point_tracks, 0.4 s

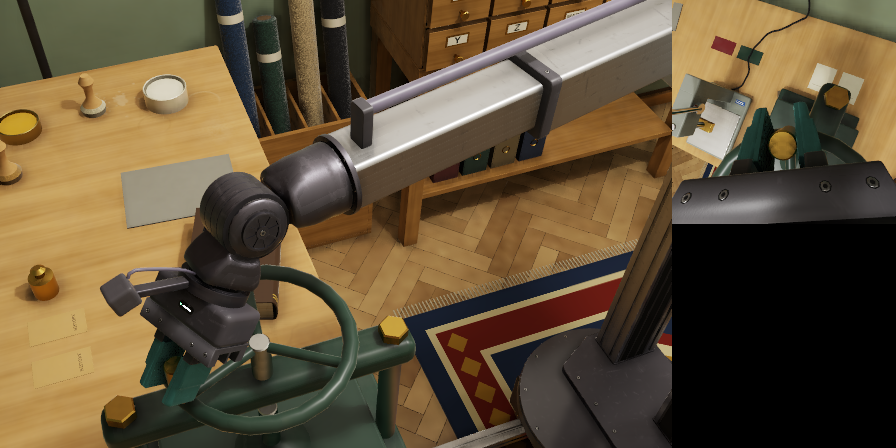R -161 154 757, -42 89 20, -77 -46 44, 22. Base. Camera 1024, 0 -68 -73
0: (217.2, 273.8, 0.733)
1: (184.5, 392.9, 0.748)
2: (155.7, 369.2, 0.766)
base: (0.000, 0.000, 0.000)

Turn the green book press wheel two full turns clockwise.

0: (200.1, 214.9, 0.785)
1: (168.9, 326.4, 0.801)
2: (143.9, 307.1, 0.818)
